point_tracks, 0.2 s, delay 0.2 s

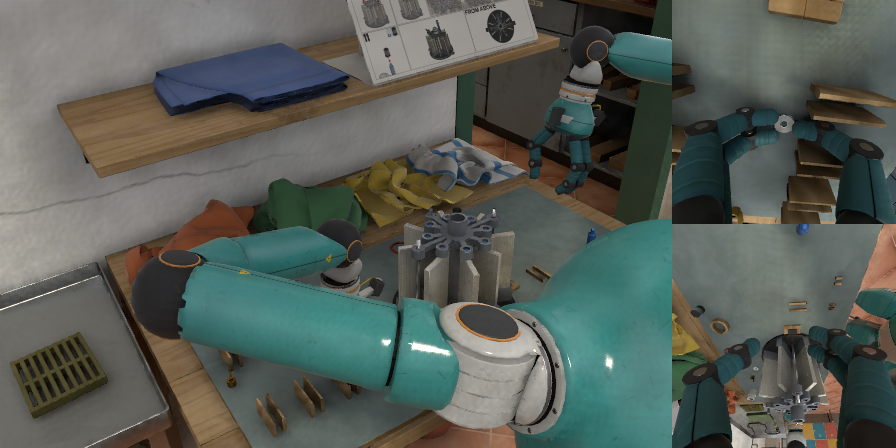R 391 -83 1142, -16 90 41, 51 43 -75, 53, tips 0 -36 145, 12 35 146, -12 35 146. L 16 226 1036, 6 85 53, 58 40 -71, 12, tips 0 17 129, 12 -13 131, -12 -12 131. Base. Camera 753, -6 -85 -53
0: (569.9, 113.7, 1.094)
1: (534.3, 170.2, 1.170)
2: (565.2, 185.2, 1.115)
3: (0.000, -0.036, 0.145)
4: (0.012, 0.035, 0.146)
5: (-0.012, 0.035, 0.146)
10: (340.8, 303.3, 0.973)
11: (350.7, 365.3, 1.025)
12: (339.1, 354.5, 1.047)
13: (0.000, 0.017, 0.129)
14: (0.012, -0.013, 0.131)
15: (-0.012, -0.012, 0.131)
base: (0.000, 0.000, 0.000)

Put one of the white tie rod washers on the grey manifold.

0: (569.7, 113.7, 1.094)
1: (534.1, 170.2, 1.170)
2: (565.1, 185.3, 1.115)
4: (0.012, 0.036, 0.146)
10: (340.2, 298.2, 0.966)
11: (348.0, 358.8, 1.022)
12: (340.8, 352.1, 1.037)
13: (0.000, 0.013, 0.128)
14: (0.012, -0.010, 0.129)
15: (-0.012, -0.009, 0.130)
